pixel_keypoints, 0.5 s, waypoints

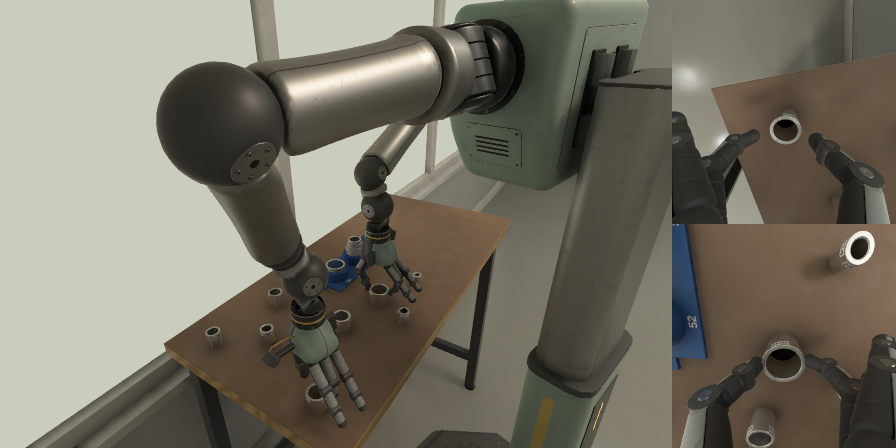R 114 166 1012, 7 90 44, 90 14 -42, 45, tips 0 -32 145, 23 97 134, 0 30 146, -23 94 136. L -38 295 721, 5 90 42, -64 -29 71, 55, tips 0 38 145, 23 -103 129, 0 -35 146, -23 -101 130. Base. Camera 645, -5 -90 -44

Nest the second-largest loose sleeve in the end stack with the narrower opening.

R529501504523558502540565505t500510498i500489507m500486497r500489507 L474658500466716503492753497t500501500i500500500m500500500r500498499 B500500500
